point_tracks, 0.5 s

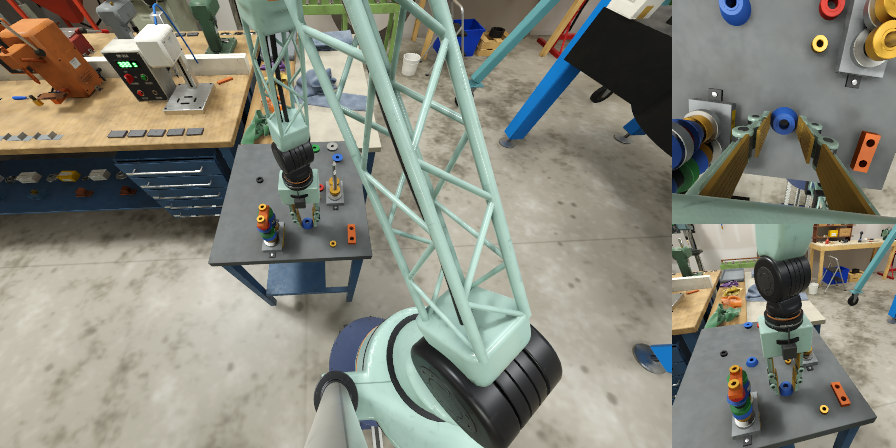R -113 -14 875, 0 51 86, 100 -4 3, 48. Camera 793, 0 -51 -86
0: (302.2, 201.3, 0.772)
1: (297.3, 219.9, 0.874)
2: (314.7, 219.2, 0.876)

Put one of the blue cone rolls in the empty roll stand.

0: (305.6, 174.2, 0.698)
1: (300.1, 197.9, 0.801)
2: (318.4, 197.2, 0.803)
